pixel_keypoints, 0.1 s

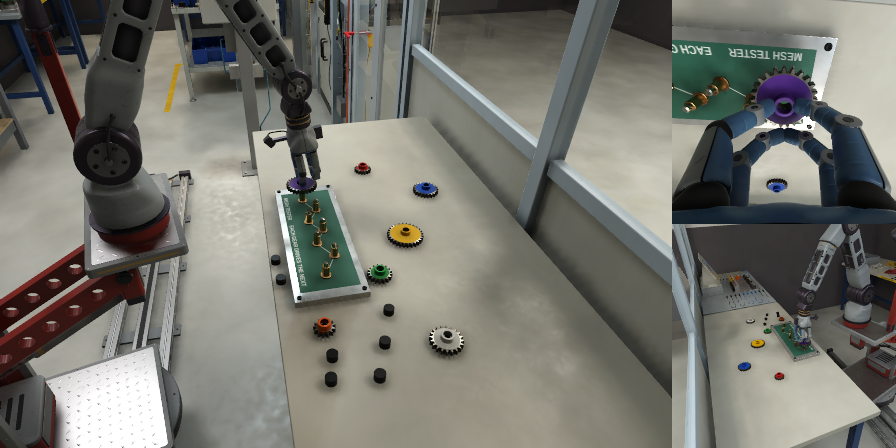R -73 -122 1173, 10 77 62, -29 -58 76, 17, tips 19 -16 145, 18 17 145, -18 5 141, -18 -5 141. Base. Camera 1548, 0 -80 -60

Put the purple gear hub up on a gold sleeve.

R464370501472434506470427496t500535478i500453467m500467476r500534475 B500500500
